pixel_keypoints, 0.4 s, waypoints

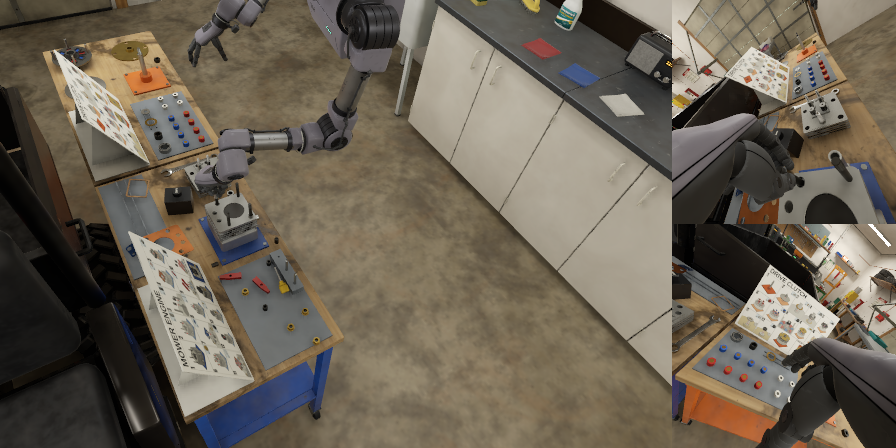R -473 -611 1727, -9 61 78, -92 25 -30, 96, tips 15 -12 123, 26 105 124, 5 106 125, -16 106 122, -40 102 103. L -370 -98 1435, -9 62 78, 82 49 -29, 5, tips 15 -37 124, 21 -55 125, 5 -58 125, -12 -43 56, -28 -41 50. Base. Camera 1256, 9 -61 -78

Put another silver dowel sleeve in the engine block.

R369210500 L377417511383460511380457509t500489496i500503499m500509496r500500500l500500500 B500500500
